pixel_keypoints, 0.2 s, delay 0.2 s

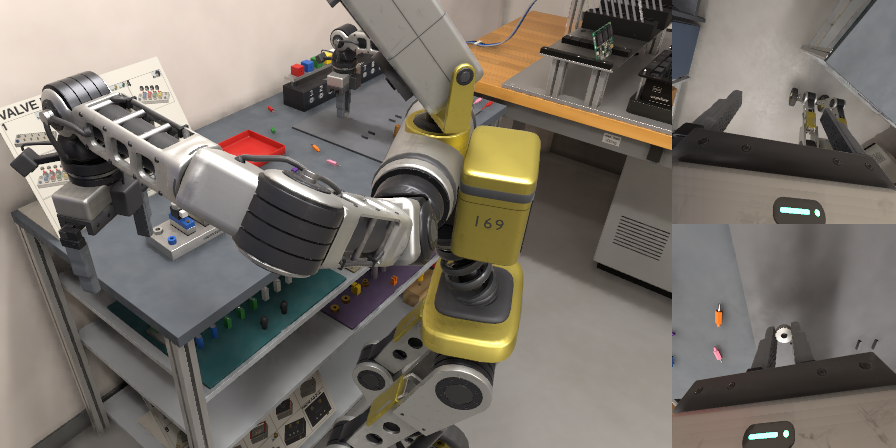R 20 -318 1686, -1 81 59, 47 -52 71, 21. L -282 38 777, -1 81 59, 30 -56 77, 110. Base. Camera 805, 1 -81 -59

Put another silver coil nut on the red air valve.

R486280456487347458486338457 L263424500 B500500500
